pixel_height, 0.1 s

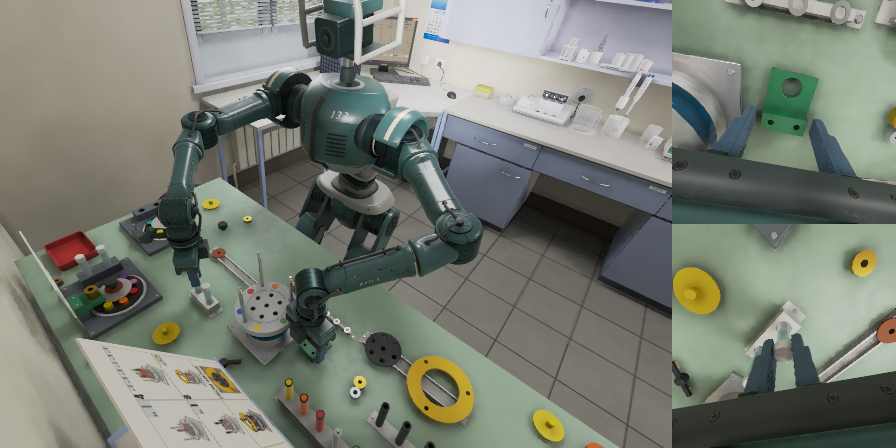R -308 661 563, 0 100 -1, -23 1 97, 18. L -12 712 414, 0 100 -1, 71 -1 -71, 60. Base. Camera 739, 4 63 77, 100 -7 0

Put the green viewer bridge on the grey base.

R195277076500500500482 L308348020500501500483 B500500500
